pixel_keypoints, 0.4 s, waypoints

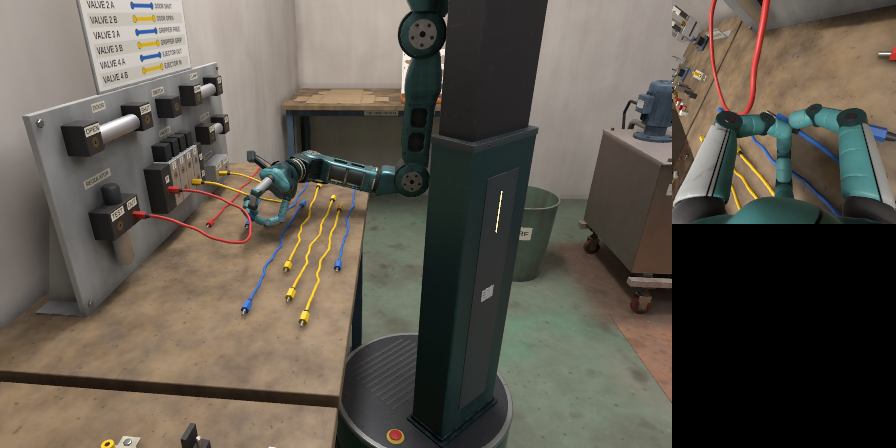R -199 -15 1073, -55 75 -36, 9 48 87, 4, tips 0 0 130, 13 8 138, -14 8 138. Base. Camera 1290, -2 -91 -42

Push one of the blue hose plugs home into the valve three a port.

R429436489411499492412504487t500499502i489493491m511493492 B500500500
